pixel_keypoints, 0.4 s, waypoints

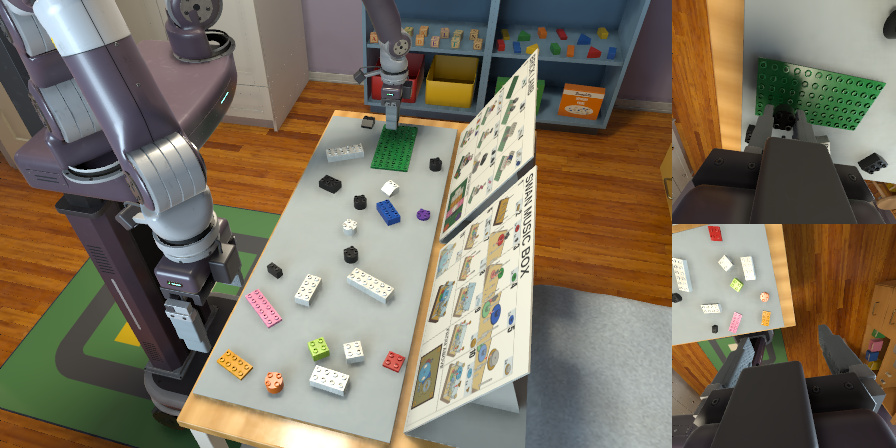R -154 108 679, 6 71 70, -27 69 -67, 94. L 152 -277 1419, 5 71 70, -25 69 -68, 30. Base. Camera 873, -6 -71 -70

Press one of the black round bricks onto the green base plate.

R356528500397574500360680500 L556293509554355515556350501 B500500500
